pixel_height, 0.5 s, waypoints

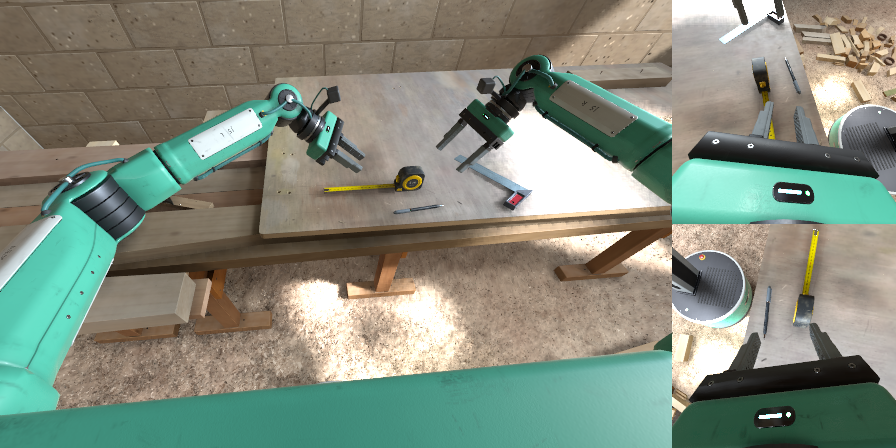R 284 426 547, -58 80 -17, -40 -10 91, 73. L 51 424 525, 78 62 -8, -21 14 -97, 31. Camera 554, 0 79 62, 100 0 0

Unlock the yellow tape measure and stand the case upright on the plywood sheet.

R433161086485535513500 L378166085483466478500
